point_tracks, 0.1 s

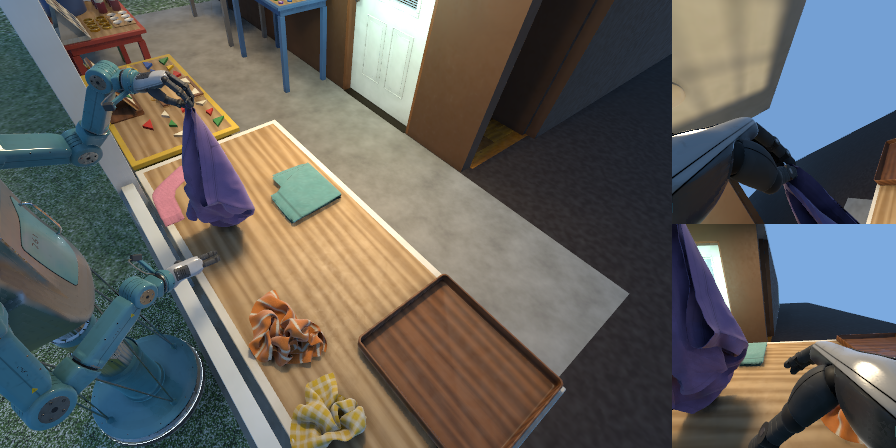R -439 114 1096, -15 -10 98, 96 -27 12, 96, tips 15 -12 123, 21 106 124, 4 106 125. L -413 -334 970, 70 48 52, -71 42 57, 0, tips 17 -43 123, 21 -56 126, 5 -53 124. Base. Camera 1970, 4 -64 -77
0: (184.9, 267.6, 0.978)
1: (176.8, 264.3, 1.089)
2: (213.8, 253.9, 1.103)
3: (0.015, -0.012, 0.123)
4: (0.021, 0.106, 0.124)
5: (0.004, 0.106, 0.125)
10: (143.9, 72.5, 0.908)
11: (184.9, 105.2, 0.976)
12: (188.2, 100.8, 0.964)
13: (0.017, -0.043, 0.123)
14: (0.021, -0.056, 0.126)
15: (0.005, -0.053, 0.124)
base: (0.000, 0.000, 0.000)

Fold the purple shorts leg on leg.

0: (183.8, 274.0, 0.983)
1: (176.0, 263.0, 1.093)
2: (213.1, 255.0, 1.103)
10: (146.3, 76.8, 0.917)
11: (186.3, 109.3, 0.986)
12: (189.8, 105.1, 0.975)
13: (0.020, -0.074, 0.105)
14: (0.019, -0.029, 0.112)
15: (0.005, -0.043, 0.119)
